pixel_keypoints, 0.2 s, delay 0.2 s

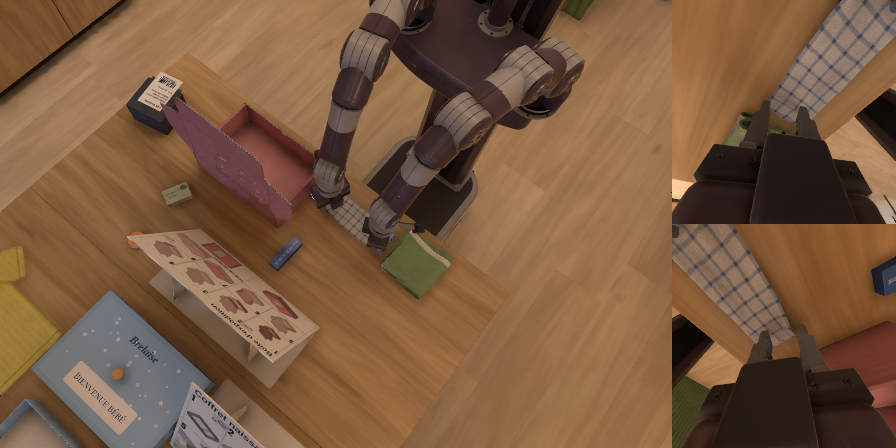R -16 -54 1436, 0 33 94, -88 44 -16, 39. L 112 44 1404, -1 32 95, 28 -91 31, 39. Base. Camera 1355, 4 -37 -93

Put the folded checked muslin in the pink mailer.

R493449500501464502486485499 L541504502544511501532538503 B500500500
